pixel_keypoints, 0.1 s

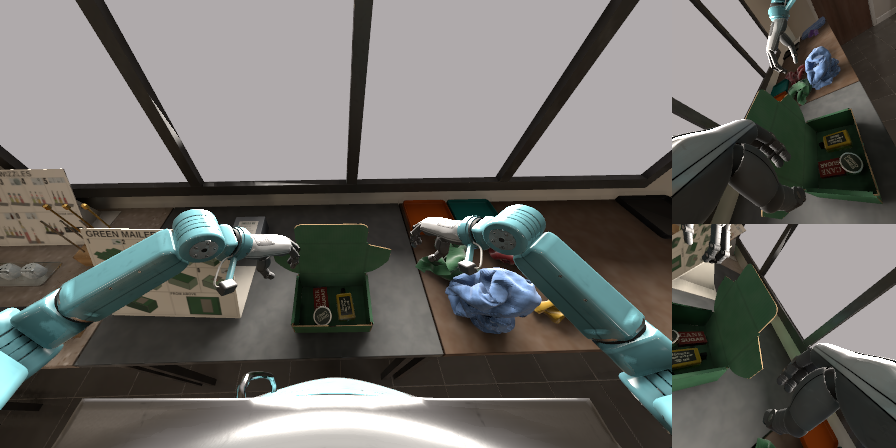R 229 67 583, -1 62 79, -54 -67 51, 37, tips 15 21 124, 21 73 125, 4 73 125. L -134 110 552, 0 66 75, -81 45 -39, 41, tips 15 -19 124, 21 -74 125, 5 -75 125. Base. Head 0 49. Camera 1599, 0 -66 -75

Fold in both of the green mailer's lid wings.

R602490501595548499574523500t500500500i500500500m500500500 L430515504432567509452554497t500498500i500501500m500501500 B500500500
